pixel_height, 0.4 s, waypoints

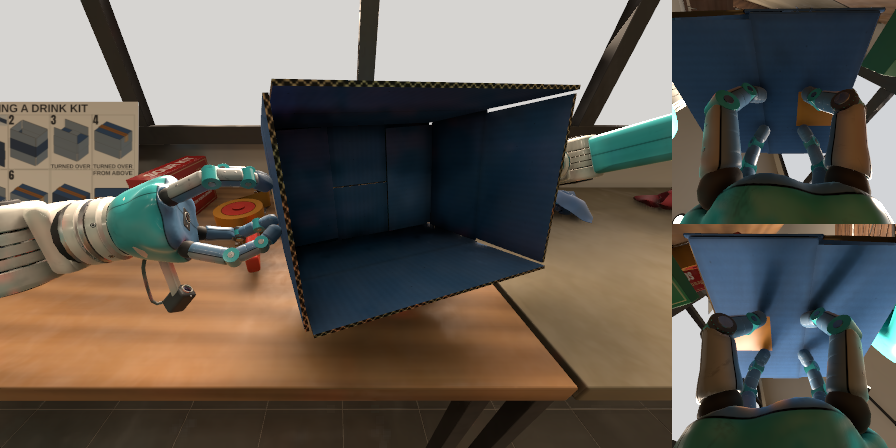R 198 105 315, -95 3 -32, 15 -85 -50, 54, tips 0 -34 123, 32 0 123, 0 34 123, -33 0 123. L -78 105 222, 95 -3 33, -15 85 51, 55, tips 0 34 123, 33 0 123, 0 -34 123, -33 0 123. Base. Head -16 30. Camera 281, 0 50 87, 100 0 0

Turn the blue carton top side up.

R469178177469501490501t500500500i505500501m500501500r495500501 L264204178468502490499t500500500i500500500m500501501r498500500 B500500500
